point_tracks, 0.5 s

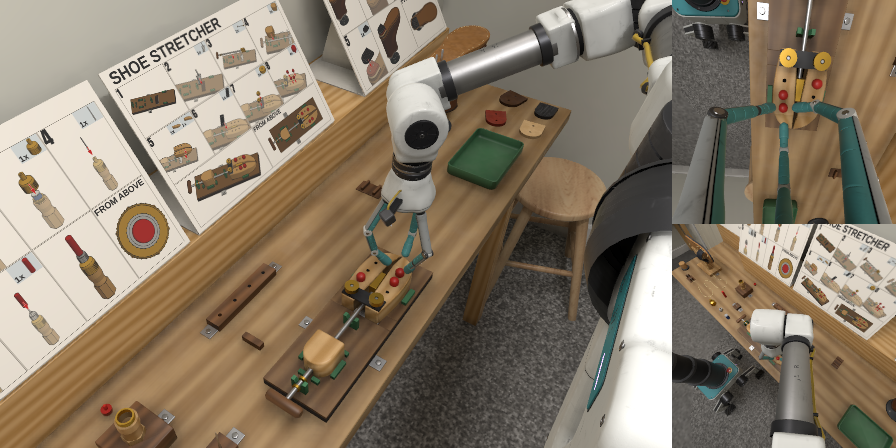R 113 63 1008, 0 72 70, -52 -60 61, 30, tips 0 -21 199, 18 11 199, -19 11 200. Base. Camera 835, 0 -72 -69
0: (405.4, 208.6, 0.925)
1: (407.8, 268.0, 0.993)
2: (391.2, 250.1, 1.024)
3: (0.000, -0.021, 0.199)
4: (0.018, 0.011, 0.199)
5: (-0.019, 0.011, 0.200)
base: (0.000, 0.000, 0.000)

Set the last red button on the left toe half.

0: (405.5, 208.1, 0.925)
1: (406.7, 266.1, 0.995)
2: (392.7, 251.0, 1.021)
4: (0.009, 0.006, 0.199)
5: (-0.019, 0.011, 0.199)
